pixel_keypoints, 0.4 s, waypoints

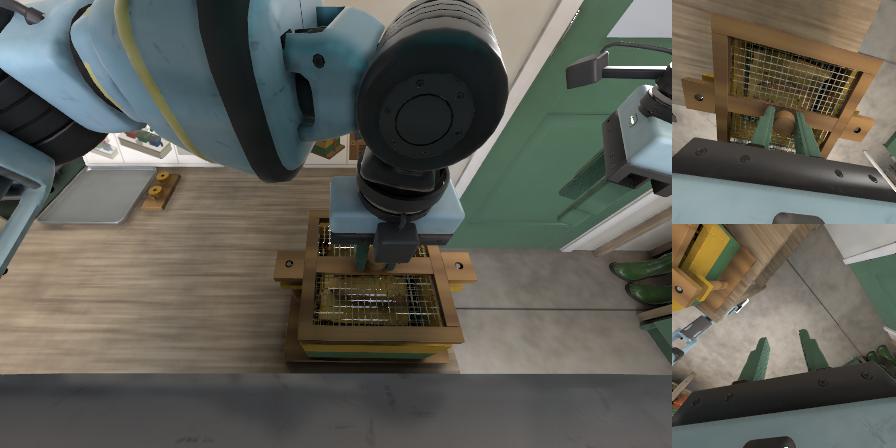R 310 -28 311, 0 59 81, 52 -69 51, 42. L 50 45 303, 0 59 81, 100 1 0, 27. Base. Head 0 54. Camera 447, 0 -59 -81

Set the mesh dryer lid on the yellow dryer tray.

L555467541544557528529557528
